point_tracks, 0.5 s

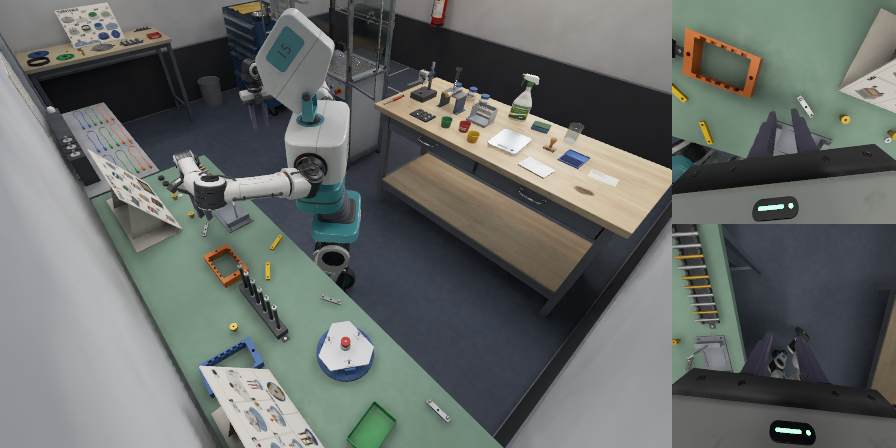R -348 -460 1618, 0 70 71, 88 -35 34, 43. L -514 -34 1373, 1 71 70, -94 -24 26, 27. Base. Camera 1935, 0 -70 -71
0: (255.7, 99.2, 1.533)
1: (253.5, 125.6, 1.607)
2: (266.4, 122.2, 1.629)
10: (195.6, 190.8, 1.289)
11: (199.4, 213.0, 1.379)
12: (209.5, 215.9, 1.367)
base: (0.000, 0.000, 0.000)

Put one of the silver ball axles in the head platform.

0: (255.7, 99.1, 1.533)
1: (253.5, 125.6, 1.607)
2: (266.4, 122.2, 1.629)
10: (192.5, 196.9, 1.367)
11: (195.1, 219.1, 1.450)
12: (206.7, 218.4, 1.453)
